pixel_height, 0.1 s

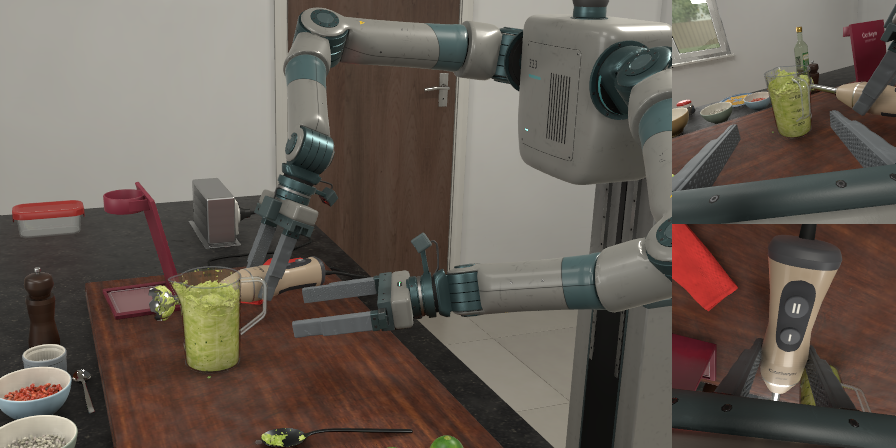R -134 569 1480, -35 91 -23, 54 0 -84, 57. L -42 539 1299, -98 17 7, 7 0 100, 128. Camera 682, 0 29 96, 100 -1 0

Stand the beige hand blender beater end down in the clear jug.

R257280124500500500490 L305310142
